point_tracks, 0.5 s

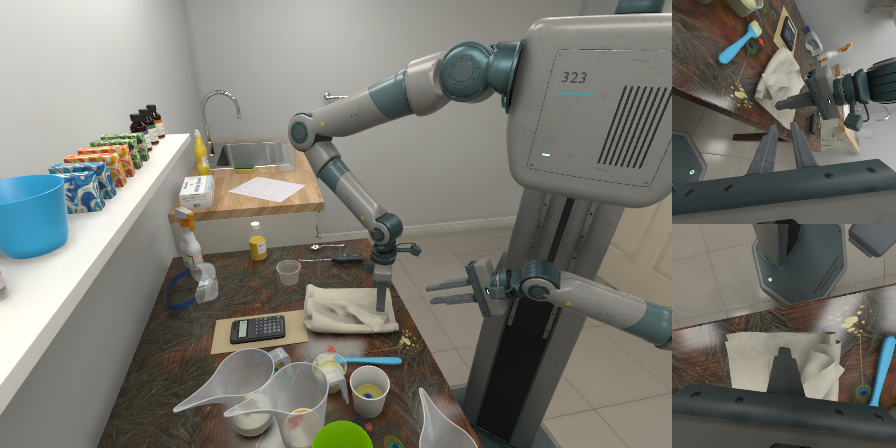R 131 243 1025, 1 89 46, -15 46 -88, 0. L 259 187 926, -70 25 67, -34 -94 0, 24. Camera 1508, 0 -89 -46
0: (381.8, 272.0, 0.969)
1: (379.7, 303.2, 1.034)
2: (379.5, 307.8, 1.016)
10: (476.6, 287.5, 0.845)
11: (429.8, 285.4, 0.926)
12: (435.5, 301.1, 0.926)

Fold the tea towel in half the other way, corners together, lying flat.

0: (381.4, 267.6, 0.963)
1: (379.5, 297.6, 1.035)
2: (379.0, 305.7, 1.003)
